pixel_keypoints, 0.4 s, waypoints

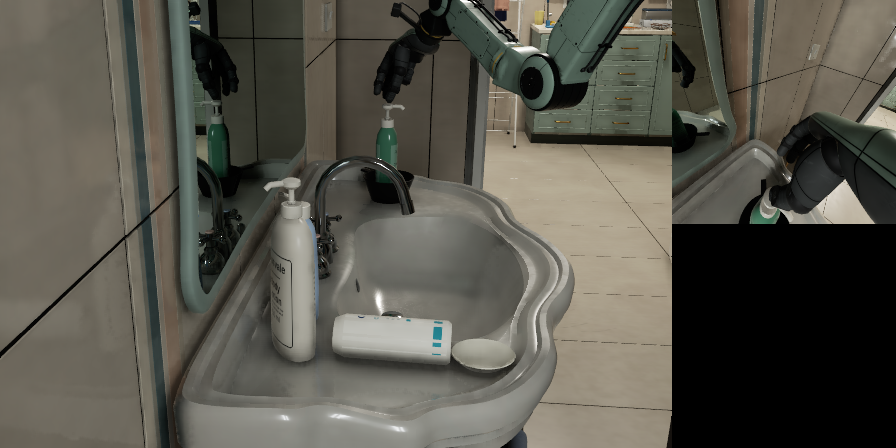R 115 -303 1785, -37 89 25, -15 -32 93, 46, tips 16 23 149, 31 89 150, 8 88 149, -13 48 79. Camera 548, 0 -94 -33

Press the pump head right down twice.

R569226499553304498546297501t503500500r500501499
